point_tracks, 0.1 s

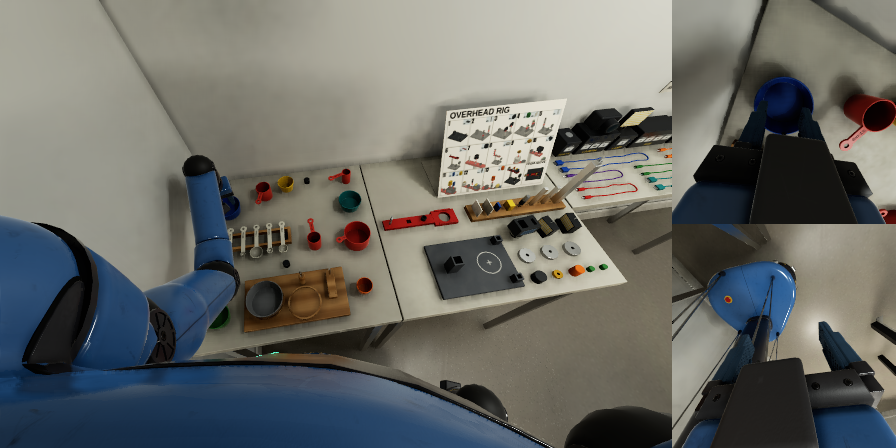R 230 420 626, 0 53 85, 98 18 -11, 94. L -383 -74 926, -10 31 94, 92 -34 21, 46. Base. Head 12 58. Camera 808, 0 -53 -85
0: (453.9, 407.2, 0.524)
1: (409.7, 398.8, 0.632)
2: (460.0, 411.2, 0.620)
10: (211.3, 185.8, 0.813)
11: (232.4, 198.3, 0.933)
12: (213.1, 204.6, 0.919)
base: (0.000, 0.000, 0.000)
head: (0.209, 1.011)

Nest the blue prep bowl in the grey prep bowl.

0: (453.9, 407.1, 0.524)
1: (409.7, 398.7, 0.632)
2: (460.0, 411.1, 0.620)
10: (213.7, 189.0, 0.832)
11: (234.0, 200.7, 0.952)
12: (215.1, 206.9, 0.938)
